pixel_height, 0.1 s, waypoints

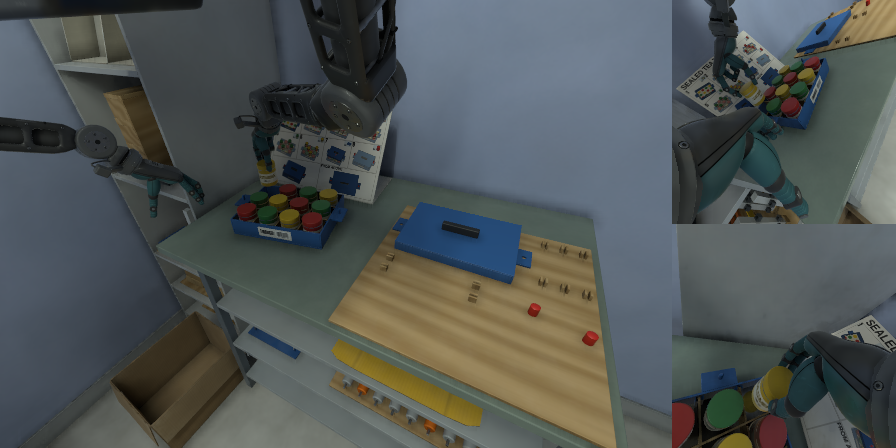R -227 380 845, 0 100 0, -45 0 89, 47, tips 15 15 125, 24 78 125, 7 77 125, -10 42 56. L -438 418 680, 0 100 0, -86 0 -50, 96, tips 15 12 123, 21 -106 124, 4 -106 125, -13 -107 122. Base. Camera 532, -3 59 81, 100 5 0

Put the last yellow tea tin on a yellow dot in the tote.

R265165139501501500485t501515498i499492499m500493498r500499500 L177205114500500500500 B500500500
